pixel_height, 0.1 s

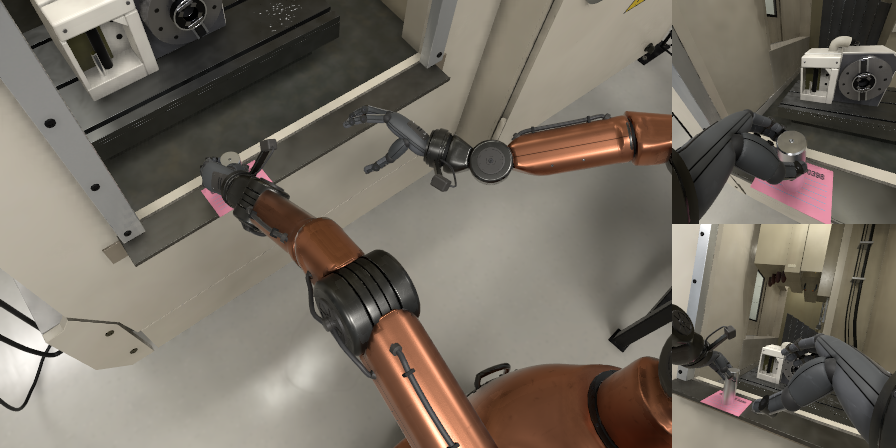R 55 778 551, -84 54 -6, -41 -56 72, 71, tips 13 -3 104, 17 81 106, 3 81 105, -10 81 102. L -181 884 578, 12 72 68, 99 -1 -17, 35, tips 13 -15 104, 18 -62 105, 3 -62 106, -11 -56 102. Camera 1264, 2 89 46, 100 -2 0

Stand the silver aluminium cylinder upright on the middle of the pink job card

R359145487500500500501t500499500i500500500m500501500r500500500 L228165386500500500515t500510500i500490500m500490500r501489500
